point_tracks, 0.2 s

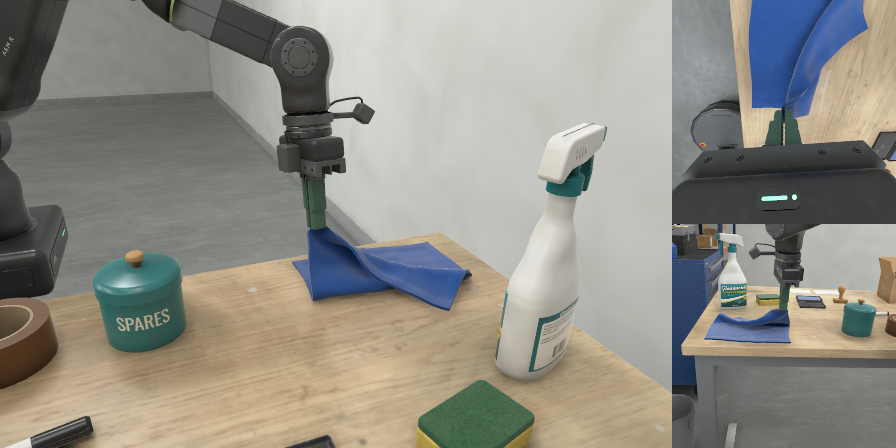R -29 -7 706, 7 96 29, 51 22 -83, 3. Camera 1251, 0 -92 -40
0: (308.4, 135.6, 0.671)
1: (311.5, 216.9, 0.716)
2: (318.8, 220.1, 0.697)

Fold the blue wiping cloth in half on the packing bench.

0: (305.4, 137.1, 0.677)
1: (308.8, 217.6, 0.721)
2: (316.9, 220.9, 0.701)
